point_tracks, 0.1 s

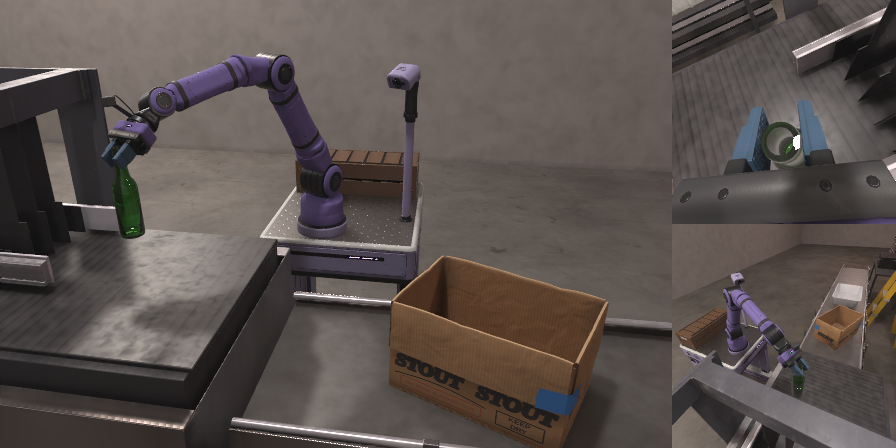R -527 -153 1340, -39 80 -46, -88 -18 43, 28. Camera 654, -1 -91 -41
0: (141.7, 122.9, 1.395)
1: (121.3, 160.2, 1.330)
2: (106.9, 157.5, 1.351)

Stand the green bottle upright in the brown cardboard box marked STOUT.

0: (141.2, 120.1, 1.393)
1: (116.6, 156.5, 1.333)
2: (110.4, 155.4, 1.342)
